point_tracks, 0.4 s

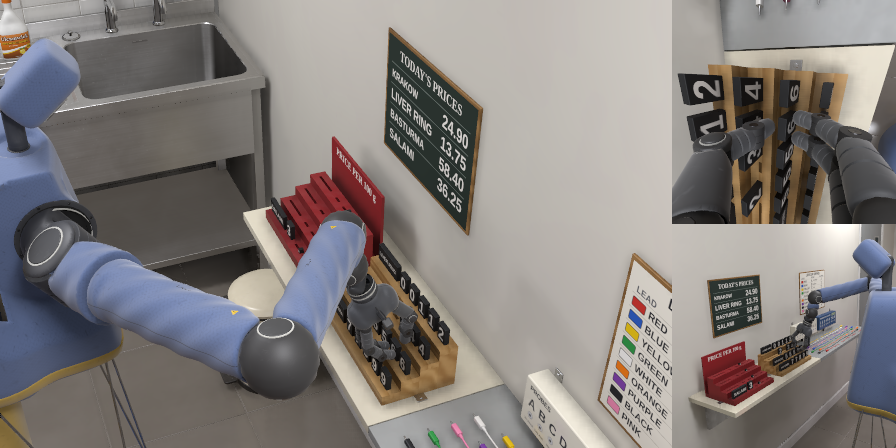R 126 255 1981, 38 65 65, -84 54 -4, 22, tips 0 -23 177, 15 21 178, -15 21 178. Base. Camera 1449, 1 -82 -58
0: (373.7, 308.3, 1.902)
1: (401.8, 335.9, 1.982)
2: (385.4, 346.5, 1.980)
3: (0.000, -0.023, 0.177)
4: (0.015, 0.021, 0.178)
5: (-0.015, 0.021, 0.178)
base: (0.000, 0.000, 0.000)

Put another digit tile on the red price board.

0: (373.4, 310.4, 1.905)
1: (401.6, 337.7, 1.984)
2: (385.1, 348.5, 1.982)
